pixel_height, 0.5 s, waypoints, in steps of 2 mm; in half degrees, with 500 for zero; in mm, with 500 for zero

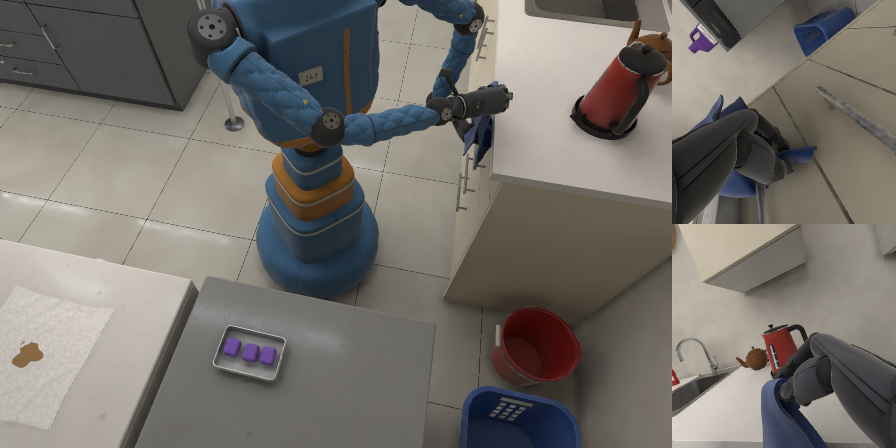R 440 829 946, 50 42 76, 86 -33 -38, 0, tips 17 37 125, 24 51 125, 6 52 125, -13 48 121. L 516 1120 1053, 98 3 -22, 22 0 98, 0, tips 17 -38 123, 24 -54 124, 6 -45 63, -14 -43 57. Camera 1888, -1 85 53, 100 1 0

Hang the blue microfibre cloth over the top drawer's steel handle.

R486098508497496505501t503525491i499488496m500492496r500500500 L484140366501500506500t503479492i498520490m500500500r500500501
